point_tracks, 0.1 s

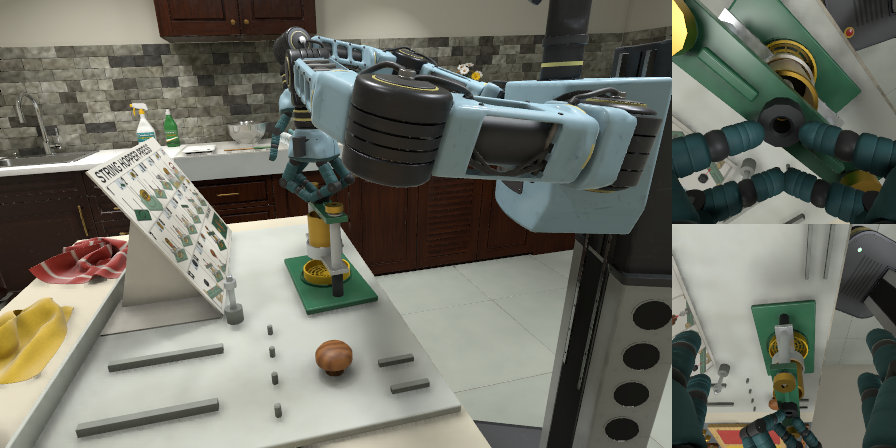R -72 -158 850, 9 99 9, 98 -11 18, 112, tips 18 -66 131, 19 66 131, -19 66 131, -19 -66 131. L -35 -36 694, 4 94 34, 86 14 -48, 19, tips 19 16 107, 19 -19 107, -19 -6 108, -19 6 108. Base. Camera 377, -4 -94 -34
0: (296.5, 94.8, 0.840)
1: (271.8, 153.1, 0.838)
2: (331.6, 148.6, 0.862)
3: (0.018, -0.066, 0.131)
4: (0.019, 0.066, 0.131)
5: (-0.019, 0.066, 0.131)
6: (-0.019, -0.066, 0.131)
10: (311.5, 134.2, 0.654)
11: (324.9, 203.8, 0.685)
12: (306.7, 201.4, 0.704)
13: (0.019, 0.016, 0.107)
14: (0.019, -0.019, 0.107)
15: (-0.019, -0.006, 0.108)
16: (-0.019, 0.006, 0.108)
base: (0.000, 0.000, 0.000)

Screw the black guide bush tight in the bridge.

0: (296.4, 94.9, 0.840)
1: (271.7, 153.1, 0.838)
2: (331.5, 148.7, 0.862)
10: (308.9, 136.3, 0.658)
11: (317.8, 205.4, 0.690)
12: (308.6, 203.1, 0.706)
13: (0.019, 0.015, 0.108)
14: (0.019, -0.016, 0.106)
15: (-0.019, -0.002, 0.106)
16: (-0.019, 0.003, 0.106)
